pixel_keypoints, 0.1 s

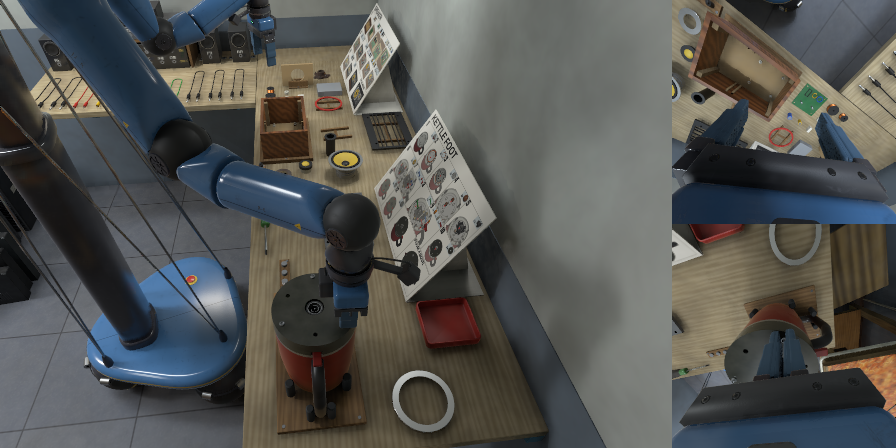R 20 156 707, 0 71 71, 5 71 -71, 8. L -230 -540 1353, 0 71 70, -52 -60 61, 94. Base. Camera 841, 0 -71 -70

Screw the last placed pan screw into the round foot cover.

R512570500511629496510644504 L423190500 B500500500
